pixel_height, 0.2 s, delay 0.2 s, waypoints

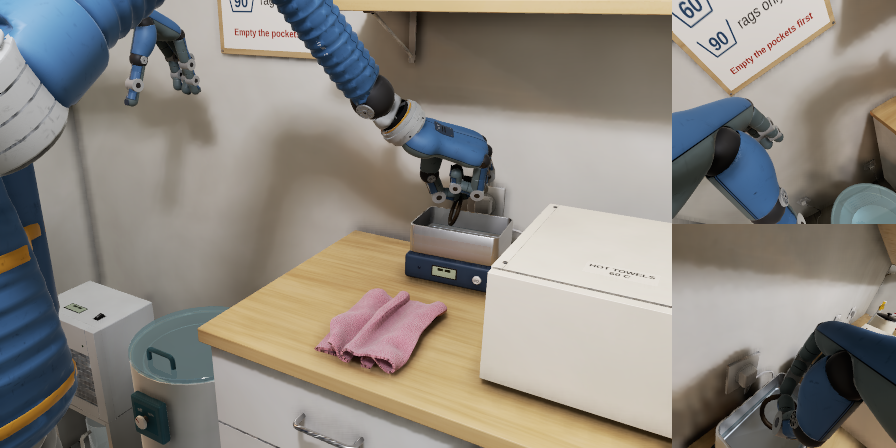R 256 426 1247, 18 94 29, 98 -16 -12, 0, tips 29 61 176, 33 85 179, 11 71 104, -19 68 93. L -400 228 1462, 0 100 0, -53 0 -85, 154, tips 26 17 196, 37 -167 198, 7 -168 200, -22 -169 194. Camera 600, 0 36 93, 100 1 0

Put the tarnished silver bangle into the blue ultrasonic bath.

R462222119479500513501t501503498i501498498m500500500r500499500 L162090372500500500500
